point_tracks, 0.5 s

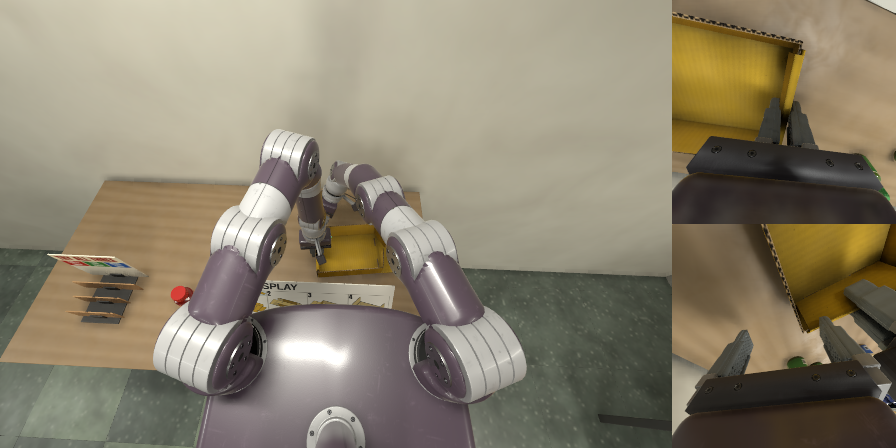R -57 -13 993, -34 62 70, -10 72 -68, 94. L -63 94 950, 1 51 86, -100 7 -3, 15. Base. Camera 918, 0 -51 -86
0: (330.2, 195.9, 0.908)
1: (321.0, 208.3, 1.032)
2: (316.5, 231.4, 0.954)
10: (313.8, 234.0, 0.846)
11: (311.1, 251.2, 0.949)
12: (321.6, 250.5, 0.950)
base: (0.000, 0.000, 0.000)

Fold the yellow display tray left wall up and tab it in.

0: (329.4, 197.8, 0.910)
1: (320.8, 209.0, 1.035)
2: (316.2, 232.7, 0.959)
10: (313.8, 234.1, 0.846)
11: (311.1, 251.2, 0.949)
12: (321.6, 250.5, 0.950)
